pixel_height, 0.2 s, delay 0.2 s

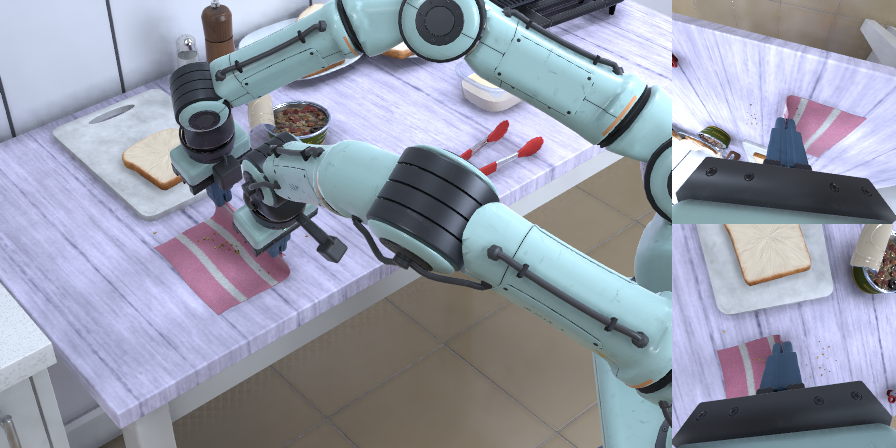R -187 862 1156, -2 92 38, 78 -22 58, 2. L -107 865 1049, -11 87 49, -78 23 -58, 2. Camera 921, -2 62 78, 100 3 0

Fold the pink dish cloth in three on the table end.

R205214034517498490498 L257265031516498490498
